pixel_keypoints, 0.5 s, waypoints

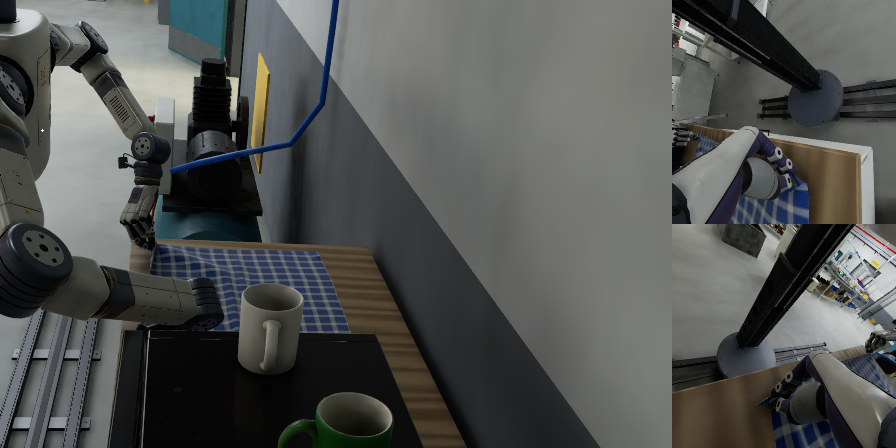R -335 279 1451, -12 92 38, -78 -32 53, 0, tips 14 37 125, 25 48 125, 7 51 125, -10 43 56, -22 42 51. L -446 44 1968, 28 86 43, 55 -51 66, 0, tips 13 -37 125, 24 -48 125, 7 -52 127, -10 -43 56, -22 -42 51. Base. Camera 860, 12 -92 -38

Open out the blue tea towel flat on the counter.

R311647500319747493298727507t501483499i499525500m500521500r500498509l501498508 L292460500319518504306534496t503511499i500481501m499485498r500502507l501503509 B500500500
